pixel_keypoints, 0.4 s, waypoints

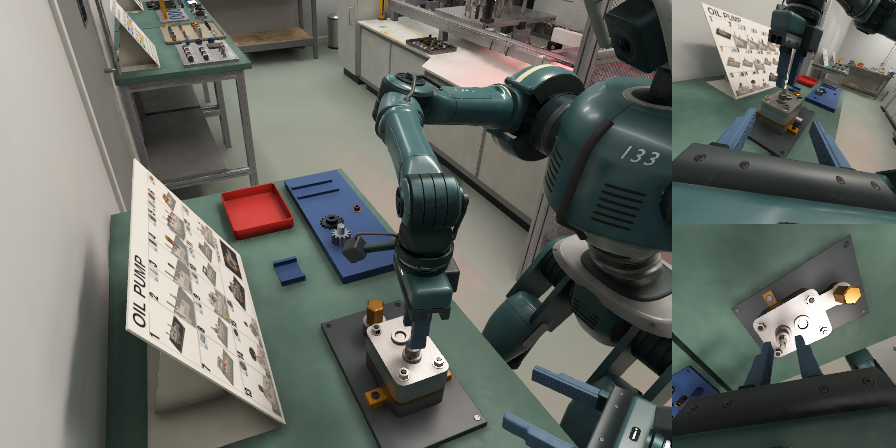R 109 145 639, 2 82 57, -10 -56 82, 31. L 231 210 554, -74 -25 62, 66 -44 61, 75. Base. Camera 631, -2 -82 -57

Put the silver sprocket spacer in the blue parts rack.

R581581530578697527571656526 L806843500 B500500500
